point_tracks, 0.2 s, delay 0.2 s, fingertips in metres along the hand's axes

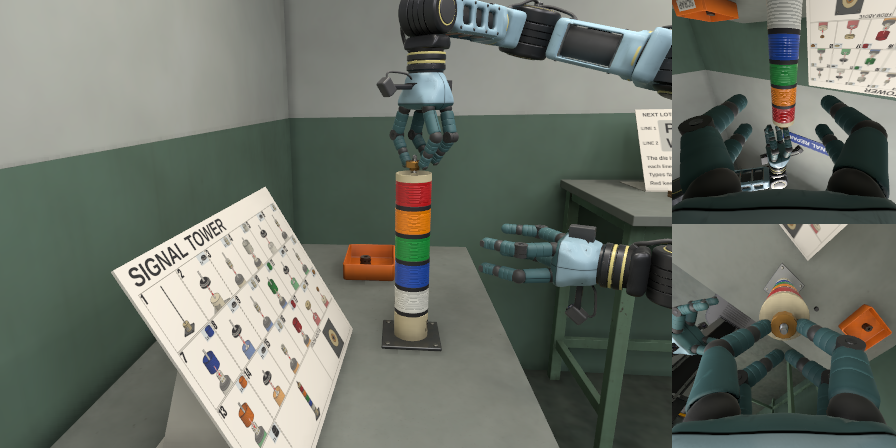R 142 -106 769, 2 97 25, -56 -20 81, 23, tips 18 -19 131, 19 19 131, -19 9 128, -19 -8 128. L 246 36 708, -81 -13 57, -58 22 -78, 76, tips 19 46 131, 19 -46 131, -19 -46 131, -19 46 131. Base. Camera 407, -2 -97 -25
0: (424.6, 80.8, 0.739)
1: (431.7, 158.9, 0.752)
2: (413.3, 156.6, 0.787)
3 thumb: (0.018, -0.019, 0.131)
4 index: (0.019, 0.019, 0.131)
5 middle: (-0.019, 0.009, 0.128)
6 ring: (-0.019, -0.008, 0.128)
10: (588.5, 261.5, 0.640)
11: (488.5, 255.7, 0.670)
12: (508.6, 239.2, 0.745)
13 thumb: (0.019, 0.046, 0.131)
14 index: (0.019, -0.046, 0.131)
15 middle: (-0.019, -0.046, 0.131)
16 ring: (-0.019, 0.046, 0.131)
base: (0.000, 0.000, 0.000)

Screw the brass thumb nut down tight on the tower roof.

0: (427.6, 80.8, 0.722)
1: (423.2, 160.5, 0.741)
2: (427.4, 158.4, 0.765)
3 thumb: (0.018, -0.011, 0.128)
4 index: (0.019, 0.006, 0.126)
5 middle: (-0.019, 0.006, 0.126)
6 ring: (-0.019, -0.006, 0.127)
10: (588.3, 261.7, 0.640)
11: (488.3, 255.7, 0.671)
12: (508.5, 239.2, 0.746)
13 thumb: (0.019, 0.047, 0.131)
